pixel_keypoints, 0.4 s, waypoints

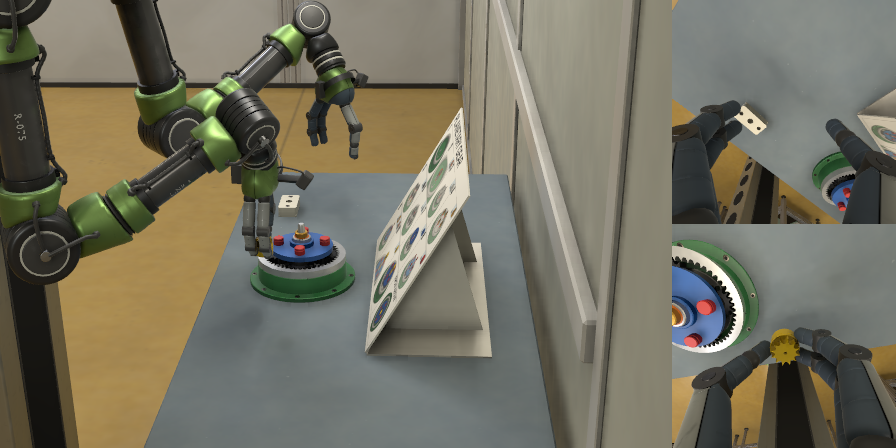R -117 31 1773, 1 93 37, -15 37 -92, 21, tips 0 -20 145, 12 19 147, -12 17 146. L 0 -157 2161, 2 92 40, 63 30 -72, 90, tips 0 54 146, 12 -53 147, -12 -53 147. Base. Camera 852, -2 -92 -39

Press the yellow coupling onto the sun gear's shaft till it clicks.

R450378541453477535451484543t500512496i500487496m500491497 L498291500518391499481368501t500499500i500500500m500500500 B500500500
